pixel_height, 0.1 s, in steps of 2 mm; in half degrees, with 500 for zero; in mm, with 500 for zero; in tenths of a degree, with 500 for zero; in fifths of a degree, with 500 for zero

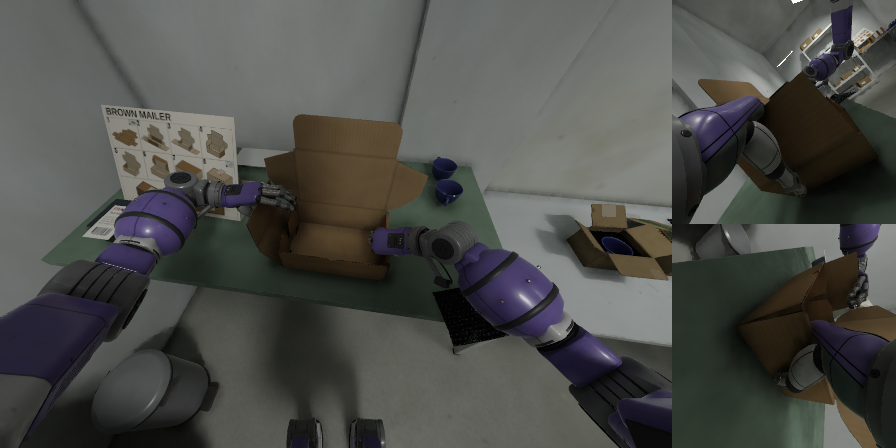R 131 523 349, 8 83 55, -99 2 10, 5, tips 16 36 124, 21 56 125, 4 56 124, -12 54 122. L -153 441 394, 65 76 8, -76 65 5, 96, tips 15 10 123, 21 -103 125, 4 -103 126, -13 -104 122. Base. Head 0 51. Camera 1370, 0 77 63, 100 0 0

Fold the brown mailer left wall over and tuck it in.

R384247422502499500495t503527488i499487494m500496498r500496498 L266215466503494498492t500494501i500505501m500504500r500505500
